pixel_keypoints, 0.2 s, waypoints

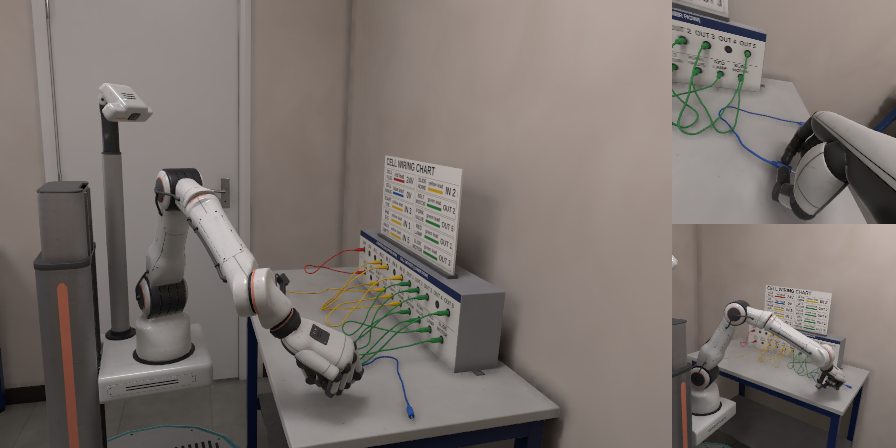R -9 348 1041, 3 86 51, 98 7 -19, 0, tips 24 53 154, 26 78 156, 9 64 89, -14 61 79, -32 60 72. Base. Camera 573, 4 -98 -20

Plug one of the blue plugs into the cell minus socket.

R489693503486751503496753504t504520490i504483489m500500500r500499500l501500500 B500500500
